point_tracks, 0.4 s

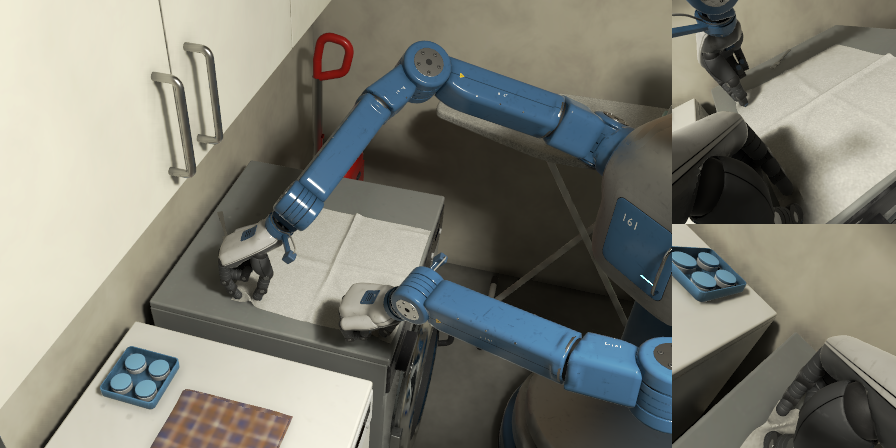R -202 157 1645, 0 77 64, -100 -5 7, 10, tips 22 45 176, 22 90 179, 9 62 105, -14 57 94, -30 56 84. L 86 225 1565, 14 60 79, 88 29 -37, 3, tips 22 -49 176, 23 -83 177, 9 -62 105, -14 -57 93, -30 -56 84. Camera 2044, 0 -77 -64
0: (241.8, 252.8, 1.568)
1: (252.8, 292.1, 1.644)
2: (239.9, 291.3, 1.646)
3: (0.022, 0.045, 0.176)
4: (0.022, 0.090, 0.179)
5: (0.009, 0.062, 0.105)
6: (-0.014, 0.057, 0.094)
7: (-0.030, 0.056, 0.084)
10: (368.9, 298.1, 1.470)
11: (379.2, 328.5, 1.561)
12: (369.8, 325.0, 1.569)
13: (0.022, -0.049, 0.176)
14: (0.023, -0.083, 0.177)
15: (0.009, -0.062, 0.105)
16: (-0.014, -0.057, 0.093)
17: (-0.030, -0.056, 0.084)

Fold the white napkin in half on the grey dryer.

0: (242.0, 253.8, 1.570)
1: (251.2, 292.7, 1.647)
2: (242.5, 292.3, 1.648)
3: (0.023, 0.061, 0.172)
4: (0.024, 0.071, 0.173)
5: (0.009, 0.061, 0.099)
6: (-0.014, 0.057, 0.088)
7: (-0.029, 0.057, 0.079)
10: (368.9, 298.8, 1.471)
11: (378.6, 328.8, 1.562)
12: (370.2, 325.6, 1.570)
13: (0.022, -0.056, 0.174)
14: (0.024, -0.077, 0.175)
15: (0.009, -0.061, 0.096)
16: (-0.014, -0.057, 0.086)
17: (-0.029, -0.057, 0.077)
